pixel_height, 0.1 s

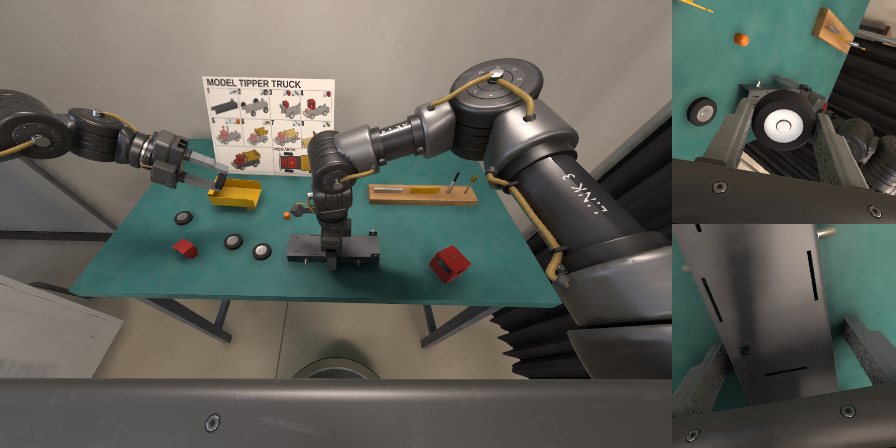R -9 520 324, 0 100 0, 3 0 100, 96. L -273 344 406, 81 57 11, 57 -82 8, 49. Base. Head 0 52. Camera 535, 0 79 62, 100 0 0

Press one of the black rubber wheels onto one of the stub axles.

R332248014500500500500 L218177190500500500490 B500500500
